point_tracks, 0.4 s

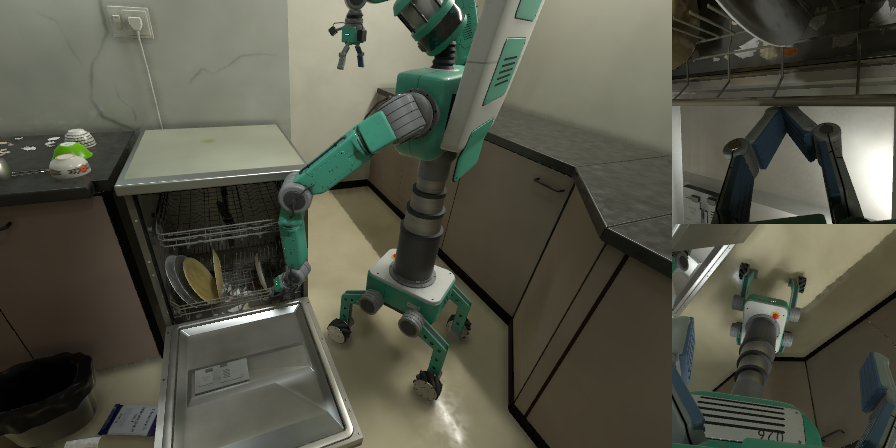R 56 -579 1220, -4 85 52, 59 -40 70, 116. L -256 284 1345, -55 51 66, 79 6 61, 0. Base. Camera 1103, 5 -85 -52
0: (352.4, 30.0, 1.158)
1: (339.5, 68.6, 1.173)
2: (360.0, 66.2, 1.268)
10: (285.6, 281.0, 1.265)
11: (274.7, 292.2, 1.351)
12: (270.2, 292.6, 1.339)
base: (0.000, 0.000, 0.000)

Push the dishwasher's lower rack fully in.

0: (352.5, 30.0, 1.158)
1: (339.6, 68.6, 1.173)
2: (360.0, 66.2, 1.268)
10: (282.7, 271.5, 1.309)
11: (272.3, 282.8, 1.395)
12: (268.0, 283.1, 1.383)
